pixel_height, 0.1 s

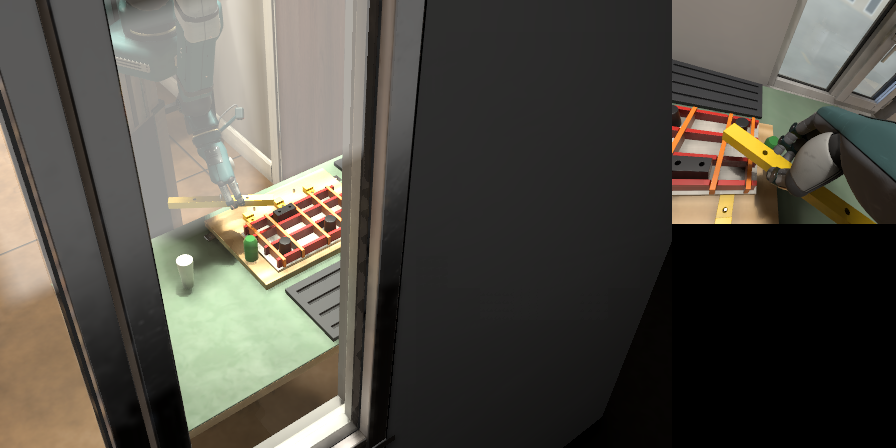R -214 1136 1388, 28 96 6, 16 2 -99, 14, tips 16 34 123, 23 64 125, 6 62 124. Base. Camera 1257, 1 66 75, 100 -1 0

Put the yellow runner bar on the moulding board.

R251185121508483506486t502520492i498487496m500490496 B500500500
